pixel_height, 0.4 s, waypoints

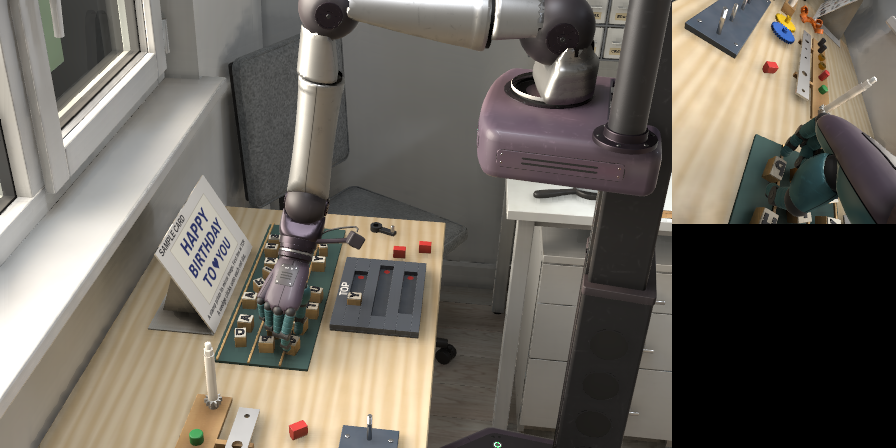R -77 955 1214, 0 100 0, -35 0 -94, 22, tips 15 21 124, 15 73 125, 7 44 74, -10 40 66, -22 39 59. Base. Camera 986, 0 51 86, 100 0 0

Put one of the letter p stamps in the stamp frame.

R292337027500500500499t500503500i500498500m500500500r500500500l500500500 B500500500
